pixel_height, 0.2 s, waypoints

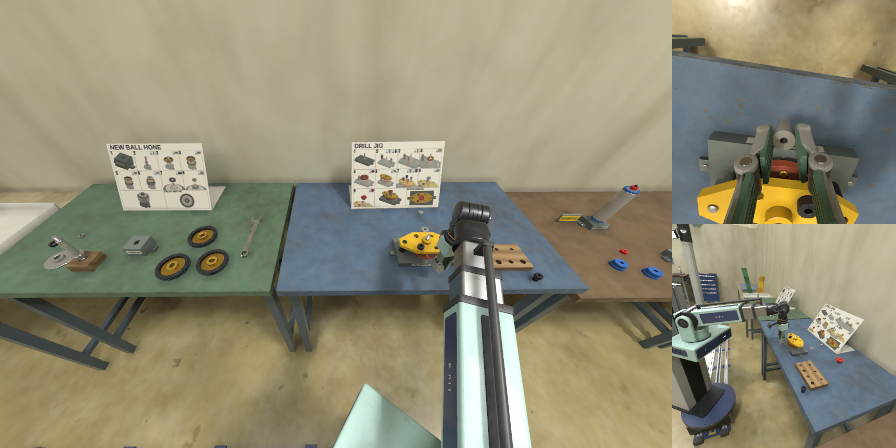R 351 628 429, 0 100 0, -98 0 -20, 20. Base. Camera 716, 0 71 70, 100 0 0

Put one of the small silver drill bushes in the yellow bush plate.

R444256128500486500491 B500500500
